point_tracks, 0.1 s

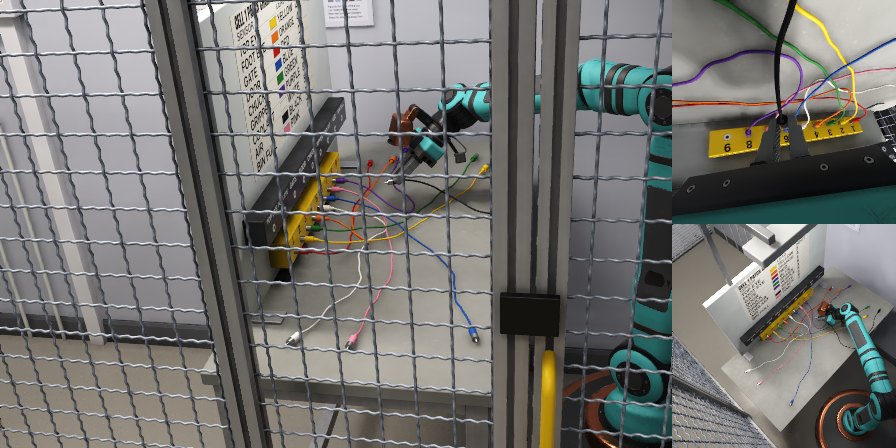R 147 -112 1921, -65 73 21, 20 43 -88, 13. Camera 901, -9 -88 -47
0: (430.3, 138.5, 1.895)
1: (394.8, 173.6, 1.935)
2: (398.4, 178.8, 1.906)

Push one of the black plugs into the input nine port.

0: (413.6, 134.9, 1.942)
1: (379.6, 167.0, 1.994)
2: (379.8, 170.3, 1.976)
